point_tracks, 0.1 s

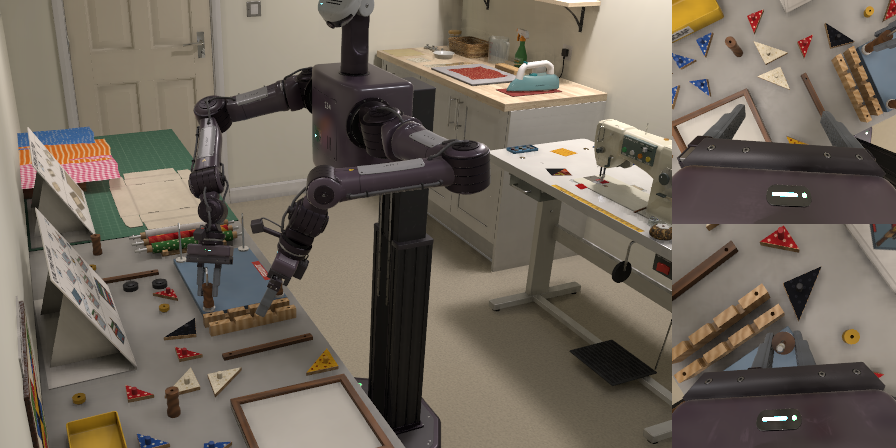R -328 174 1878, -6 100 -5, -99 -5 9, 27. L -145 154 1570, -43 80 41, 13 -40 91, 110. Base. Camera 997, 1 -91 -41
0: (209.8, 244.1, 1.884)
1: (215.8, 291.4, 1.876)
2: (197.9, 290.3, 1.880)
10: (289.8, 250.9, 1.521)
11: (273.3, 280.6, 1.629)
12: (260.5, 310.4, 1.511)
base: (0.000, 0.000, 0.000)

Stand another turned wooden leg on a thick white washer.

0: (209.9, 245.2, 1.885)
1: (219.0, 292.7, 1.876)
2: (195.0, 291.2, 1.882)
10: (289.8, 251.0, 1.521)
11: (273.3, 280.6, 1.629)
12: (260.5, 310.4, 1.511)
